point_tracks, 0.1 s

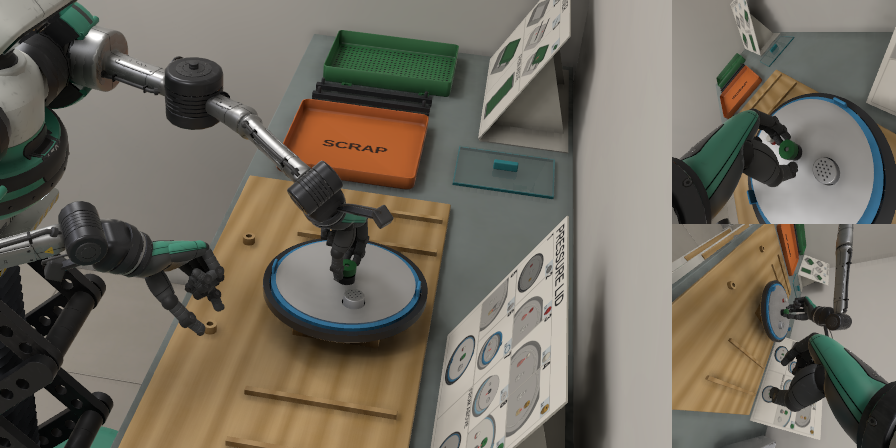R -173 120 1502, 55 80 24, 37 -49 79, 24, tips 15 20 124, 15 74 126, 6 43 74, -10 40 66, -21 40 59. L 15 66 1792, -7 83 55, -43 47 -77, 35, tips 15 -22 124, 24 -72 125, 6 -72 125, -10 -40 66, -21 -39 60. Base. Camera 1149, 6 -84 -55
0: (152.8, 241.5, 1.473)
1: (198.1, 321.7, 1.485)
2: (213.3, 303.4, 1.519)
3: (0.015, 0.020, 0.124)
4: (0.015, 0.074, 0.126)
5: (0.006, 0.043, 0.074)
6: (-0.010, 0.040, 0.066)
7: (-0.021, 0.040, 0.059)
10: (349.9, 200.6, 1.726)
11: (336.9, 272.7, 1.770)
12: (351.4, 255.5, 1.813)
13: (0.015, -0.022, 0.124)
14: (0.024, -0.072, 0.125)
15: (0.006, -0.072, 0.125)
16: (-0.010, -0.040, 0.066)
17: (-0.021, -0.039, 0.060)
base: (0.000, 0.000, 0.000)

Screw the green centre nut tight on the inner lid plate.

0: (152.7, 241.6, 1.473)
1: (198.0, 321.9, 1.484)
2: (213.2, 303.5, 1.519)
3: (0.015, 0.019, 0.124)
5: (0.007, 0.044, 0.074)
6: (-0.010, 0.040, 0.065)
7: (-0.021, 0.039, 0.059)
10: (350.0, 200.9, 1.726)
11: (337.7, 271.8, 1.773)
12: (350.9, 256.8, 1.810)
13: (0.015, -0.026, 0.124)
14: (0.024, -0.067, 0.125)
15: (0.006, -0.067, 0.125)
16: (-0.010, -0.040, 0.065)
